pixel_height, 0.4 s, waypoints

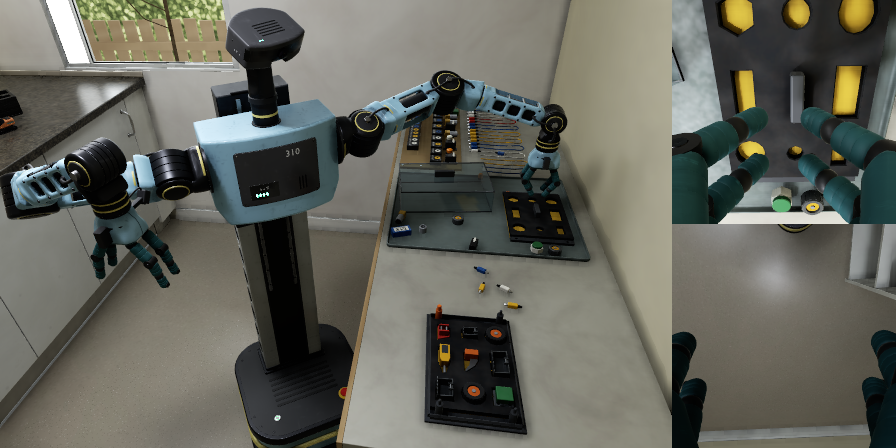R -398 561 674, 0 100 0, 97 0 -24, 112, tips 19 -66 131, 19 66 131, -19 66 131, -19 -66 131. L 560 771 1226, 0 100 -1, 98 0 -21, 21, tips 19 18 131, 19 -18 131, -19 -19 131, -19 19 131. Base. Camera 881, -3 58 82, 100 5 0

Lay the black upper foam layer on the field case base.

R136269320500500500500t500500500i500500500m500500500r500500500 L535199062501496499499t500500500i500500500m500500500r500500500 B500500500
